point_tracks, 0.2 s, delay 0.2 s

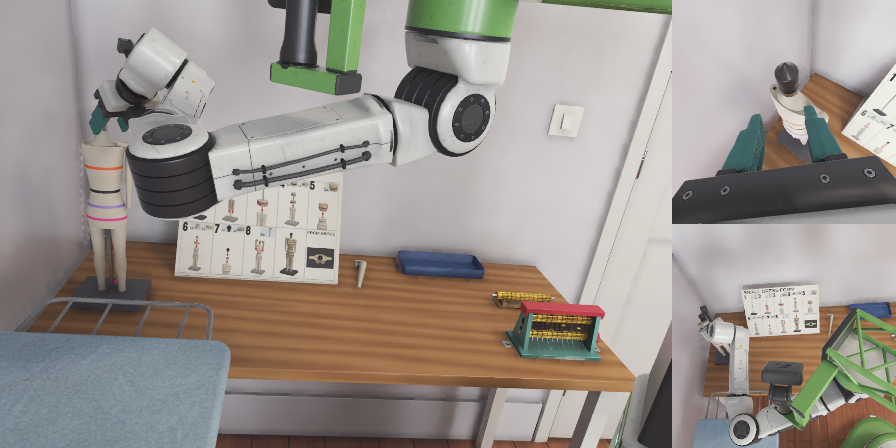R -438 -193 1024, -63 36 69, 65 -23 72, 46. Base. Camera 683, 10 -92 -38
0: (131.7, 90.4, 0.941)
1: (92.3, 124.8, 1.000)
2: (124.8, 121.7, 1.048)
base: (0.000, 0.000, 0.000)

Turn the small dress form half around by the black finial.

0: (135.1, 45.4, 0.960)
1: (90.8, 94.2, 0.980)
2: (112.7, 89.9, 1.040)
